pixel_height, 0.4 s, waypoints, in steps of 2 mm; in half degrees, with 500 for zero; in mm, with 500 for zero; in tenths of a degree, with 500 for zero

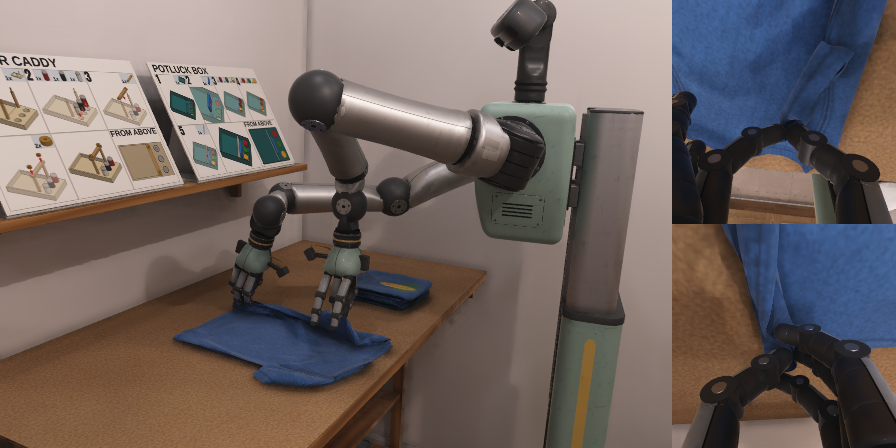R -205 519 1427, -26 96 14, -47 0 -88, 0, tips 0 -2 144, 23 2 144, 0 15 149, -23 -6 143. L 30 479 1245, -3 100 -5, 47 6 88, 0, tips 0 11 144, 23 -78 145, 0 -6 144, -23 -77 145. Base. Camera 1363, 1 22 97, 100 -4 0

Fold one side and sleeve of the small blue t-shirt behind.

R241300419502500502500t500513492i500499499m500484494r500500500 L334325431501500500500t500490496i500500500m500513494r500500500 B500500500
